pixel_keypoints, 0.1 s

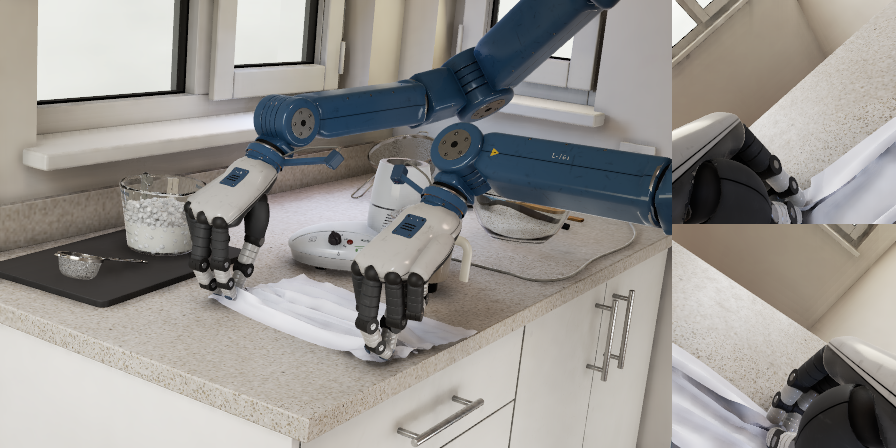R -164 93 1652, -7 97 25, -67 14 -73, 0, tips 23 57 174, 33 77 177, 9 80 177, -15 61 79, -31 59 72. L 63 160 1457, -7 96 25, 68 -14 72, 0, tips 21 -57 178, 35 -71 178, 9 -74 179, -14 -61 79, -31 -59 72. Camera 532, 8 -97 -24

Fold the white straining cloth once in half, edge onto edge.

R398466499400576500388580498t499501500i500500500m500501500r500500500l501500500 L553537498t501486496i497505498m499507497r500500500l501500500
